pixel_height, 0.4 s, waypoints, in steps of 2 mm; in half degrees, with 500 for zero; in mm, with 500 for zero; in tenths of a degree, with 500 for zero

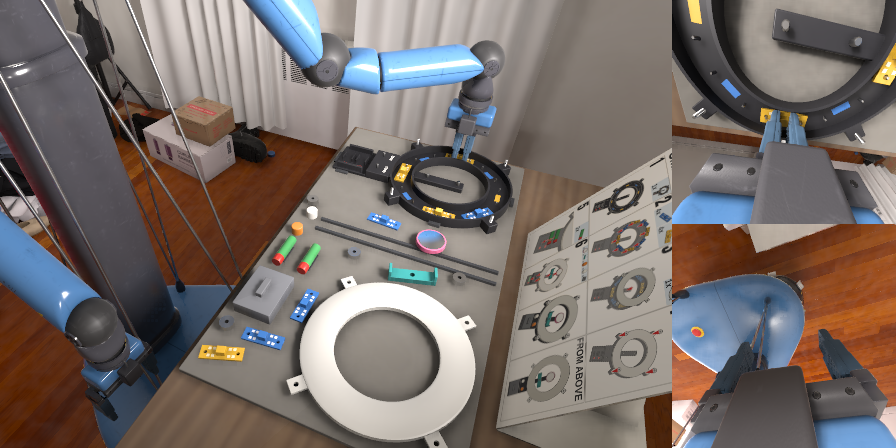R -370 839 416, 0 100 0, -47 0 -88, 94. L 306 599 880, 0 100 0, -92 0 39, 13. Base. Camera 1393, 2 69 73, 100 -3 0

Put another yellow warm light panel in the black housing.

R130388277 L459154395500500500515 B500500500
